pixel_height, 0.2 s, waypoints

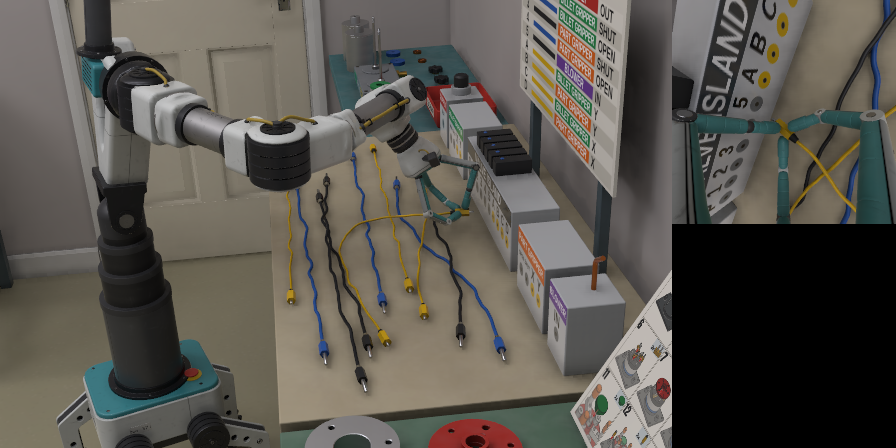R 211 853 1693, 57 82 -6, -81 58 9, 13, tips 0 -12 167, 12 6 168, -13 6 168. Base. Camera 877, -3 45 89, 100 6 0

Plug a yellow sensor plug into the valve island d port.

R467219031498498498487t500501499i496499498m503499498
